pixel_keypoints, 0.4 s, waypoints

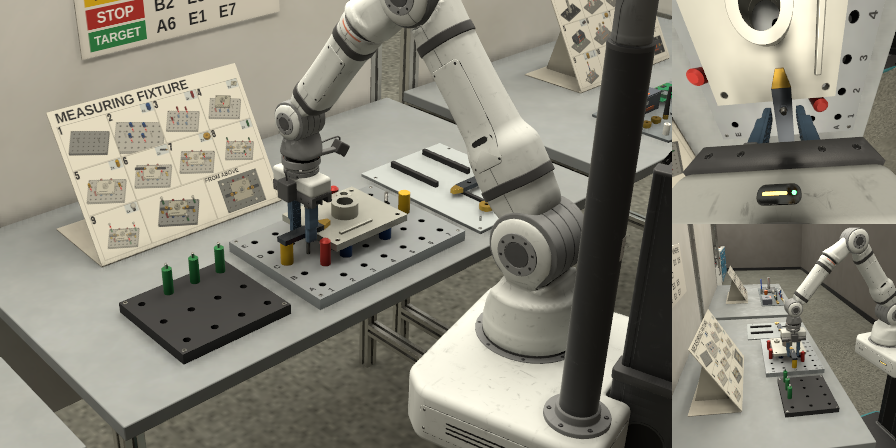R -60 12 1798, 1 88 47, 66 35 -67, 34. Camera 949, 0 -88 -48

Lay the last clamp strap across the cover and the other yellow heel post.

R480372497471454498491470496
